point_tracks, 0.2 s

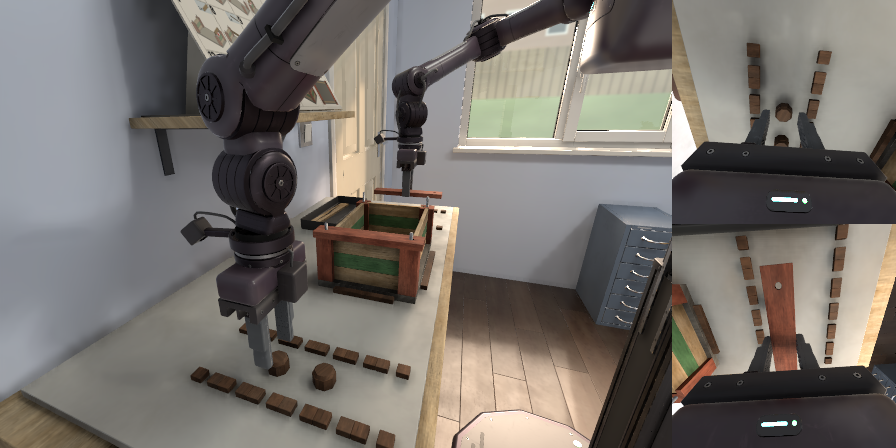R 205 -96 899, 3 94 34, 37 -33 87, 33. L -77 149 391, 3 94 34, 37 -32 87, 40. Camera 323, -3 -94 -34
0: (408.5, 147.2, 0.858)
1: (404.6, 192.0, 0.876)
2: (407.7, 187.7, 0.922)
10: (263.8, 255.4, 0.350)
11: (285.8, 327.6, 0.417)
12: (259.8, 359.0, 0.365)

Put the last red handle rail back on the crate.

0: (406.7, 139.7, 0.818)
1: (403.8, 185.5, 0.850)
2: (405.1, 183.9, 0.867)
10: (263.4, 255.6, 0.350)
11: (285.3, 327.8, 0.416)
12: (259.3, 359.3, 0.364)
